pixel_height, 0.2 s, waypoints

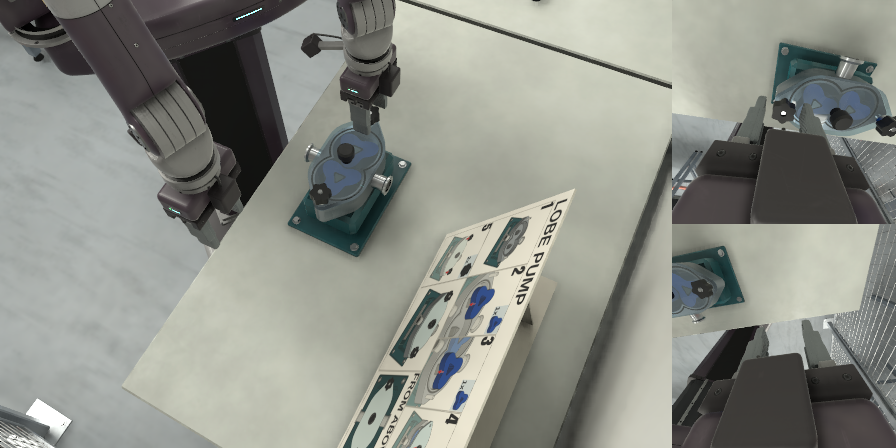R -211 711 386, 0 100 0, -46 0 -89, 49. L -6 806 628, 0 100 0, -48 0 -88, 49. Base. Camera 943, -7 88 47, 100 8 0

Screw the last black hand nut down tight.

R219220232 L369112137500500500495 B500500500
